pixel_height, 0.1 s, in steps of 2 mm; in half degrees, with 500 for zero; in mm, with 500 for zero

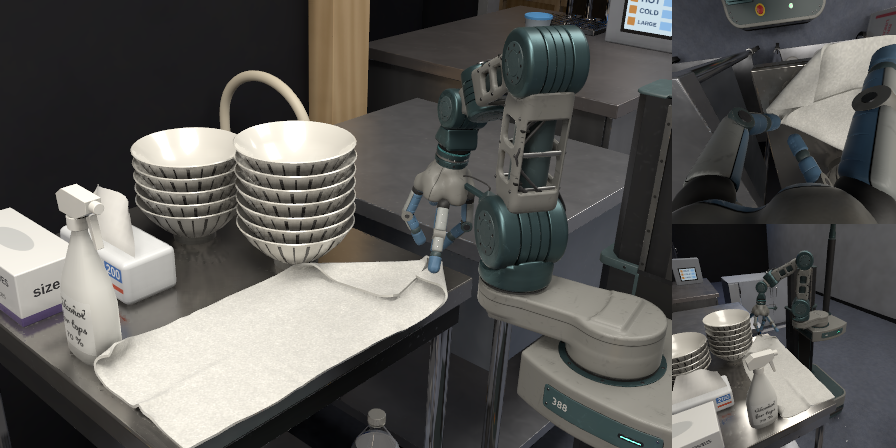R 186 692 1398, -14 99 8, -99 -15 9, 21, tips 0 -20 158, 124 0 138, 0 20 157, -124 0 138. Camera 1583, 0 43 90, 100 -1 0

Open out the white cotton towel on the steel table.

R428243446496492505493t500503499i499500501m500495498r501500501
